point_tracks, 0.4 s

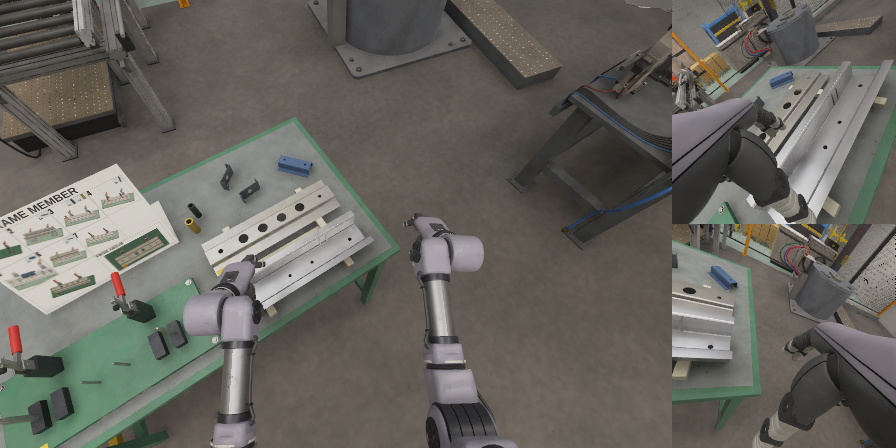R 209 52 869, -14 44 89, -4 -90 44, 96, tips 15 -12 123, 26 105 124, 5 106 125, -11 40 66, -27 37 59. L -201 158 816, 14 43 89, 4 90 -44, 96, tips 15 12 123, 26 -105 124, 5 -106 125, -11 -40 66, -27 -37 59. Base. Head 0 64. Camera 985, 0 -44 -90
0: (429.4, 222.5, 0.762)
1: (414.8, 262.3, 0.843)
2: (408.8, 222.9, 0.894)
3: (0.015, -0.012, 0.123)
4: (0.026, 0.105, 0.124)
5: (0.005, 0.106, 0.125)
6: (-0.011, 0.040, 0.066)
7: (-0.027, 0.037, 0.059)
10: (237.1, 270.9, 0.709)
11: (254.8, 307.7, 0.791)
12: (258.0, 263.1, 0.842)
13: (0.015, 0.012, 0.123)
14: (0.026, -0.105, 0.124)
15: (0.005, -0.106, 0.125)
16: (-0.011, -0.040, 0.066)
17: (-0.027, -0.037, 0.059)
base: (0.000, 0.000, 0.000)
head: (-0.001, 1.116)

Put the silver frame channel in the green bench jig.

0: (429.6, 222.6, 0.762)
1: (414.7, 262.3, 0.842)
2: (408.8, 222.9, 0.893)
6: (-0.011, 0.040, 0.067)
10: (237.2, 270.9, 0.709)
11: (254.7, 307.7, 0.791)
12: (258.0, 263.1, 0.842)
base: (0.035, -0.068, 0.225)
head: (0.002, 1.116)
